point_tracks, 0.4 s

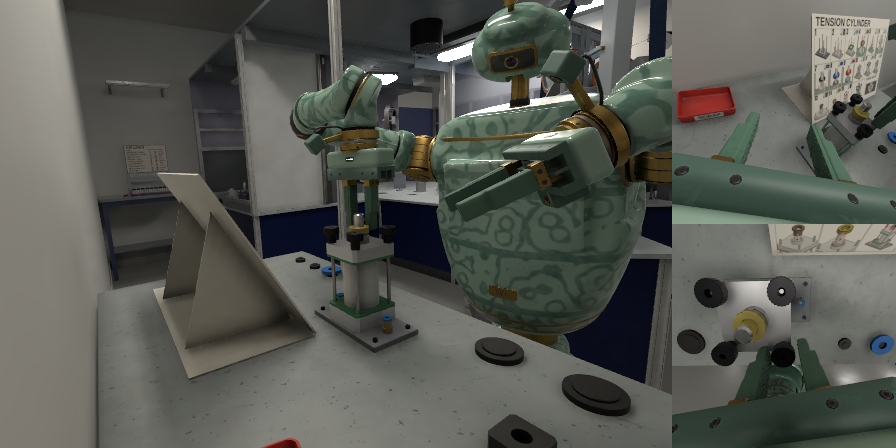R 45 -4 614, 5 99 16, -71 -8 70, 31. L 139 -22 387, -88 45 18, 10 -18 98, 56. Base. Camera 1125, -5 -98 -18
0: (358.0, 149.8, 0.595)
1: (372.5, 221.7, 0.596)
2: (350.0, 219.5, 0.632)
10: (572.1, 149.3, 0.366)
11: (454.6, 198.6, 0.424)
12: (471.8, 207.5, 0.350)
base: (0.000, 0.000, 0.000)

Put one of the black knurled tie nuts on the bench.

0: (358.2, 149.8, 0.594)
1: (360.8, 223.1, 0.589)
2: (360.9, 218.3, 0.639)
10: (571.7, 149.3, 0.366)
11: (454.3, 198.6, 0.424)
12: (471.5, 207.6, 0.350)
